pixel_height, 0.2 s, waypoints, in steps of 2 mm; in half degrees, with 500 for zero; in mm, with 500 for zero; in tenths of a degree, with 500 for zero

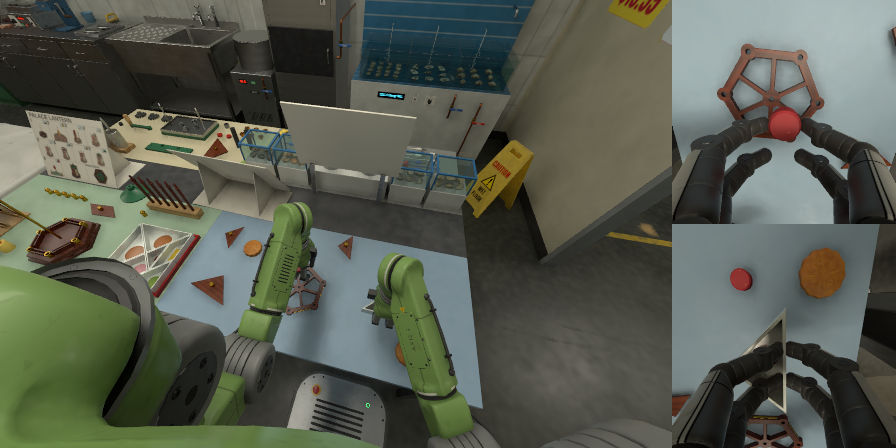R 130 696 212, 0 100 0, -24 0 -97, 0, tips 19 -5 145, 18 7 145, -18 7 145, -18 -6 146. L -104 691 350, 0 100 0, 24 0 97, 28, tips 19 23 147, 18 -22 147, -18 -20 146, -18 19 146. Base. Camera 1662, 0 79 61, 100 0 0

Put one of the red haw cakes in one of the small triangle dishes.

R381312483500500500500t500529480i500460469m500460469r500541468 L303268485500500500485t500498499i500503499m500499500r500501500 B500515500
